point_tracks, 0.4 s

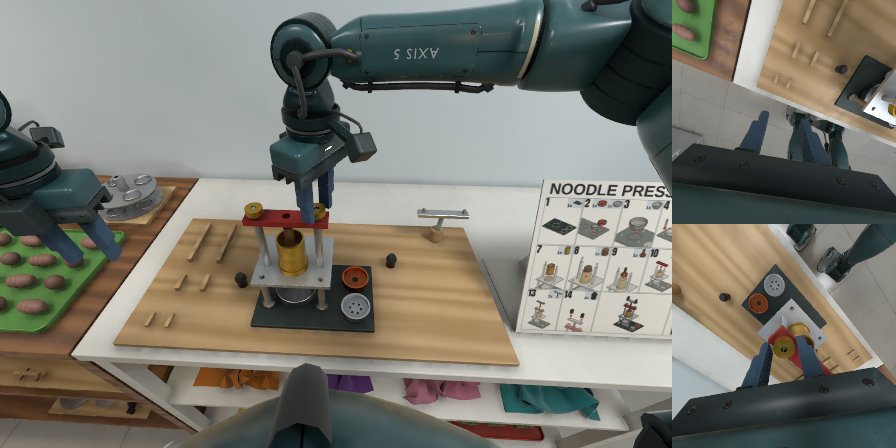R -30 -26 429, 0 73 68, -57 56 -61, 35. L -343 39 391, 0 73 69, 99 -8 9, 42. Base. Camera 537, 0 -73 -68
0: (311.3, 132.2, 0.348)
1: (326.1, 197.5, 0.446)
2: (304.5, 216.0, 0.413)
10: (26.9, 179.9, 0.308)
11: (114.8, 249.1, 0.394)
12: (67.7, 253.0, 0.388)
base: (0.000, 0.000, 0.000)

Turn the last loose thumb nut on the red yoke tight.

0: (311.1, 132.1, 0.348)
1: (311.6, 196.1, 0.448)
2: (320.4, 217.6, 0.410)
10: (27.1, 179.8, 0.309)
11: (114.9, 249.1, 0.394)
12: (67.8, 252.9, 0.388)
